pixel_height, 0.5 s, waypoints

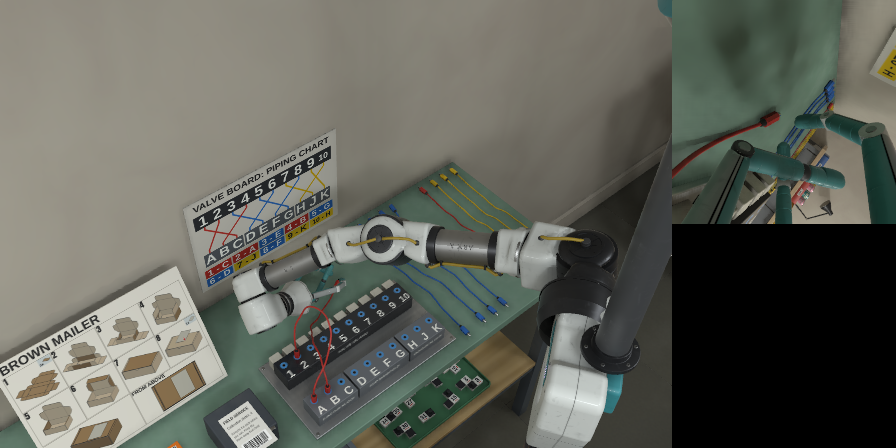R -33 1533 1198, 55 47 69, 29 -88 37, 49, tips 0 53 154, 17 10 199, -18 10 200. Base. Camera 1565, -1 74 67, 100 2 0

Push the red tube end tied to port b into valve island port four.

R334286010501499499501t500500500i500500500m500501499 B500500500
